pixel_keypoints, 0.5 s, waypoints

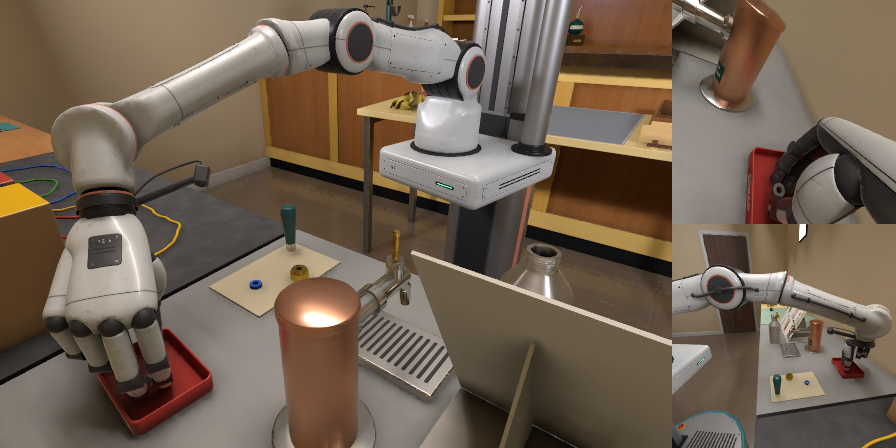R -228 180 523, 2 89 45, 28 43 -86, 14, tips 21 46 177, 34 82 178, 9 81 178, -14 60 82, -31 59 74. Base. Camera 415, -2 -89 -45

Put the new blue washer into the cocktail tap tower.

R283533449310644469306685439t500495500i500509500m500511500r500497510l501496507 B500500500
